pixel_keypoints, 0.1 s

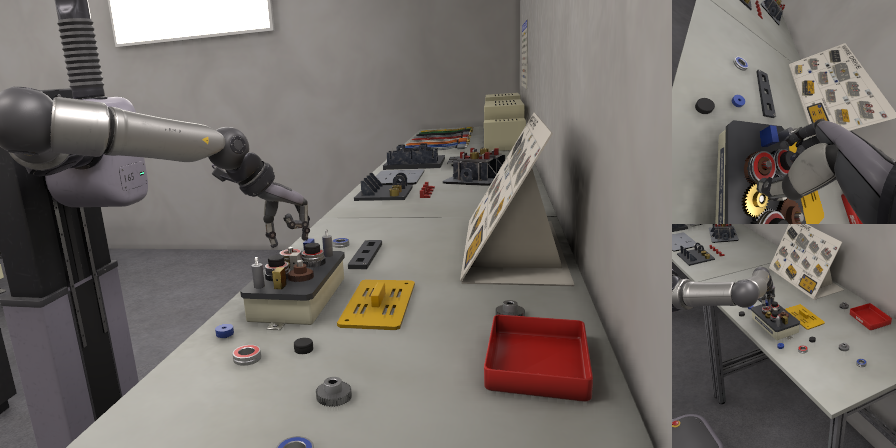R -84 25 1017, 8 96 25, 89 -18 42, 31, tips 12 9 105, 13 69 105, 5 36 62, -8 34 55. Base. Camera 380, -8 -96 -25

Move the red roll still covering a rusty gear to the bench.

R446424500441525501464518499t500502500i500498500m500500500r500500500 B500500500
